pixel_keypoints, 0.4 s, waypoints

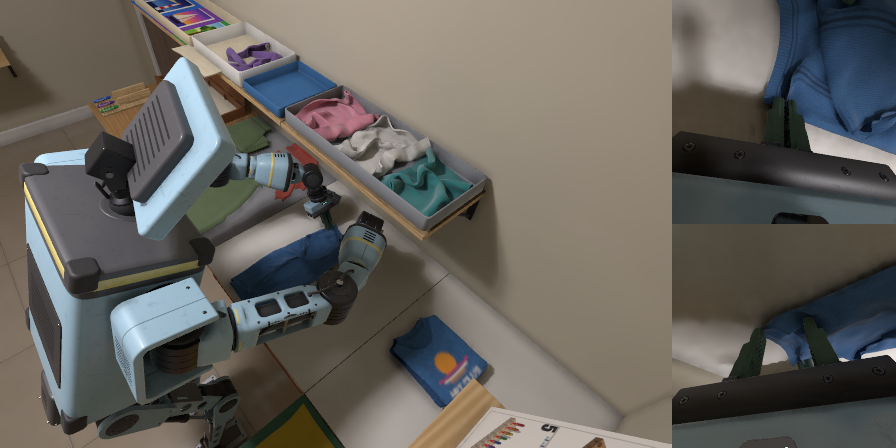R 51 78 1314, -21 35 91, -87 35 -34, 46. L -26 6 1391, 26 80 55, -76 52 -38, 3. Base. Camera 1831, 3 -66 -75

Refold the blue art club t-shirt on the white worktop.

R526519506525534504508539506 L482462503491504504493502501 B499500500
